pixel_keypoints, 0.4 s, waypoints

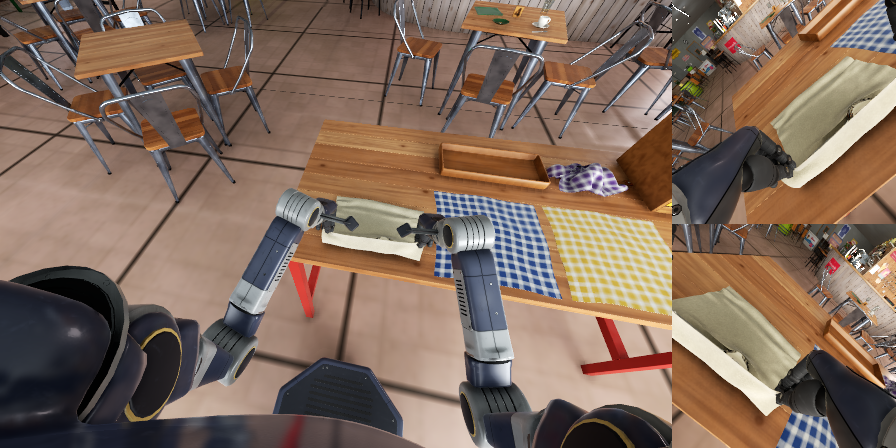R 229 53 683, 0 61 79, 8 -79 61, 0, tips 13 46 125, 21 53 126, 1 52 127, -13 47 122, -27 49 109. L -25 15 712, -1 61 80, -31 76 -58, 0, tips 16 -48 124, 25 -54 127, 3 -50 125, -12 -44 120, -28 -49 109. Base. Head 12 54. Camera 661, 0 -58 -81

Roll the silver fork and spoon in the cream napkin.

R594469547583523523582515525t506530485i499479490m504487493r500501500l500500500 L493451543490503521492496523t502471486i494520492m501507496r500500500l500500500 B500500500 E499500
